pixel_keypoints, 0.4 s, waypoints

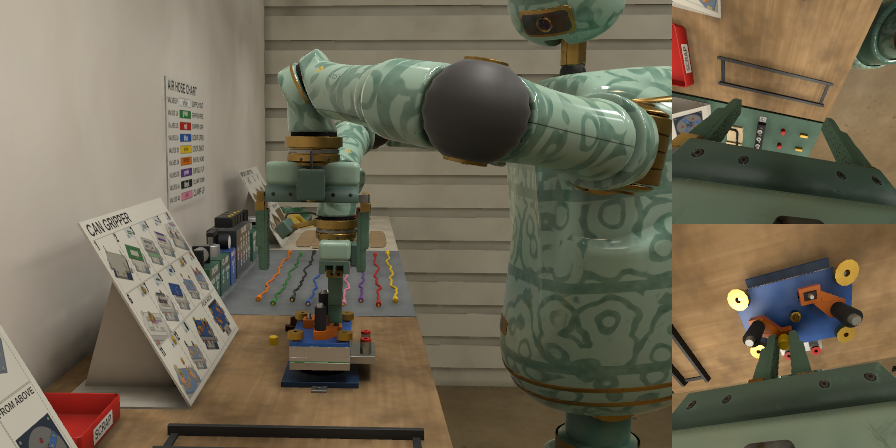R -1 141 1164, -1 99 12, 4 -11 99, 15. L -29 45 903, -1 99 10, 100 2 -4, 108. Base. Camera 384, 0 -99 -12

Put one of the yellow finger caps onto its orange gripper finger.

R498528501498641507498636494 L477407500527554500424551500 B500500500
